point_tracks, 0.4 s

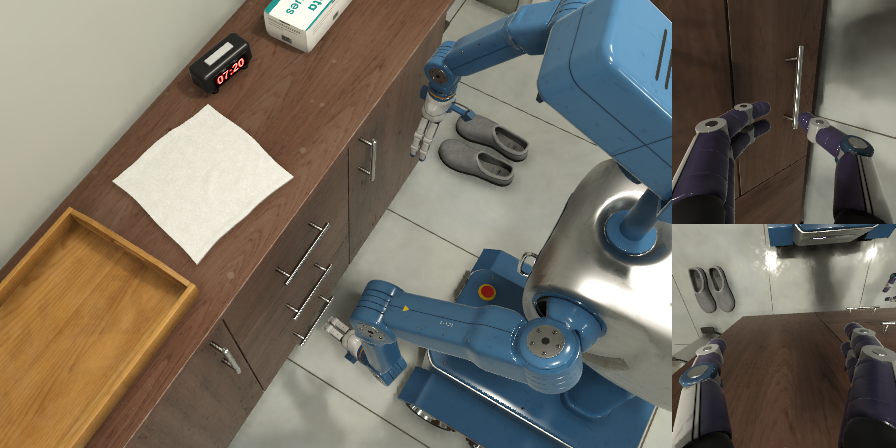R 228 -217 1518, 2 44 90, -54 76 -35, 126, tips 0 -75 146, 12 74 147, -12 74 147. L -1 281 1715, -52 -21 83, 56 65 51, 30, tips 0 24 145, 12 -23 147, -12 -23 147. Camera 1955, -2 -44 -90
0: (439.2, 98.1, 1.410)
1: (448.2, 107.5, 1.544)
2: (417.5, 152.3, 1.492)
3: (0.000, -0.075, 0.146)
4: (0.012, 0.074, 0.147)
5: (-0.012, 0.074, 0.147)
10: (359.5, 346.9, 1.616)
11: (339.8, 335.3, 1.728)
12: (329.1, 324.6, 1.703)
13: (0.000, 0.024, 0.145)
14: (0.012, -0.023, 0.147)
15: (-0.012, -0.023, 0.147)

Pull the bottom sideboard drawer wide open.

0: (437.9, 105.9, 1.435)
1: (446.9, 114.4, 1.569)
2: (416.7, 158.7, 1.518)
10: (359.2, 349.7, 1.641)
11: (339.9, 338.1, 1.754)
12: (329.2, 327.6, 1.728)
14: (0.012, -0.023, 0.146)
15: (-0.012, -0.023, 0.146)
